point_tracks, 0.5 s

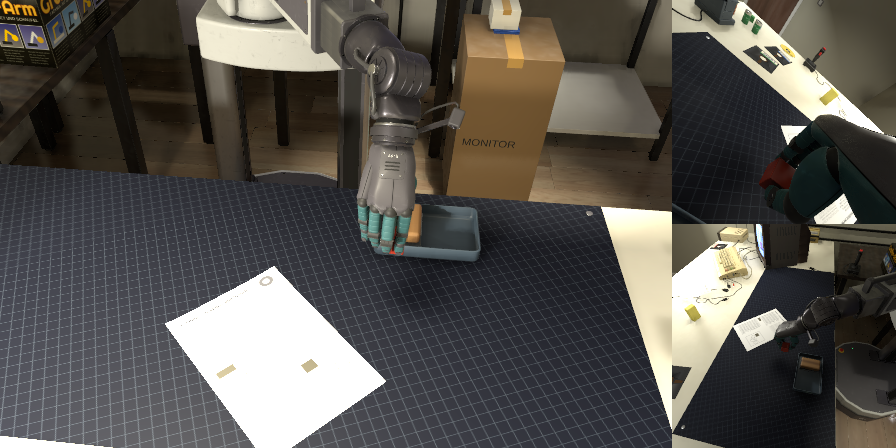R 86 20 917, -1 75 66, -12 65 -75, 25, tips 15 25 122, 21 65 123, 3 65 123, -13 58 120, -28 60 108. Camera 725, 0 -75 -67
0: (400.8, 169.7, 0.838)
1: (395.5, 226.6, 0.934)
2: (393.8, 247.3, 0.900)
3: (0.015, 0.025, 0.122)
4: (0.021, 0.065, 0.123)
5: (0.003, 0.065, 0.123)
6: (-0.013, 0.058, 0.120)
7: (-0.028, 0.060, 0.108)

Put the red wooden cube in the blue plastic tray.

0: (459.7, 137.6, 0.898)
1: (449.0, 196.5, 0.989)
2: (449.5, 208.9, 0.967)
3: (0.017, 0.044, 0.116)
4: (0.020, 0.055, 0.121)
5: (0.004, 0.058, 0.121)
